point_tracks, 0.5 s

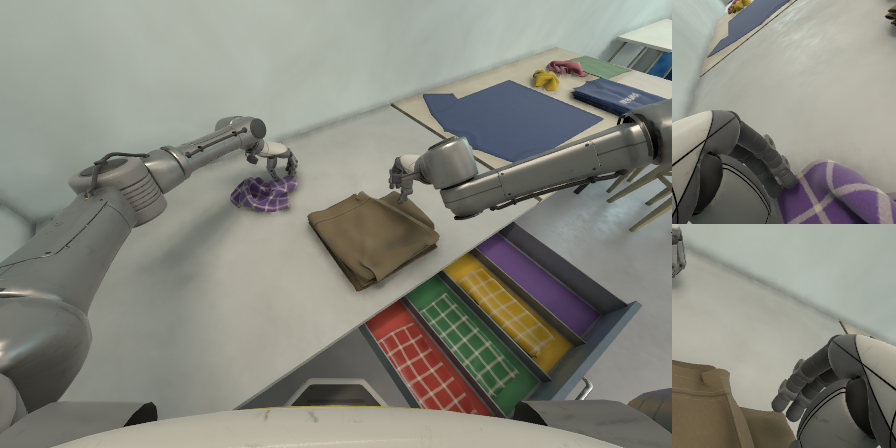R 167 -87 679, -5 55 83, -10 -83 55, 36, tips 14 24 134, 24 76 136, 7 77 135, -11 78 131. L -183 -171 886, 1 61 79, -82 47 -34, 34, tips 14 -26 134, 25 -76 135, 7 -76 135, -11 -76 131. Base. Head 0 52. Camera 1415, 0 -62 -79
0: (409.7, 156.5, 0.579)
1: (399.0, 198.8, 0.663)
2: (394.2, 183.0, 0.694)
3: (0.014, 0.024, 0.134)
4: (0.024, 0.076, 0.136)
5: (0.007, 0.077, 0.135)
6: (-0.011, 0.078, 0.131)
10: (276.5, 145.6, 0.791)
11: (276.4, 177.6, 0.877)
12: (290.1, 171.5, 0.895)
13: (0.014, -0.026, 0.134)
14: (0.025, -0.076, 0.135)
15: (0.007, -0.076, 0.135)
16: (-0.011, -0.076, 0.131)
base: (0.000, 0.000, 0.000)
head: (-0.002, 0.900)

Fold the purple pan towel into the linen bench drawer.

0: (409.6, 156.5, 0.579)
1: (398.9, 198.8, 0.663)
2: (394.1, 183.0, 0.694)
10: (277.1, 146.7, 0.794)
11: (277.0, 178.5, 0.880)
12: (290.6, 172.4, 0.898)
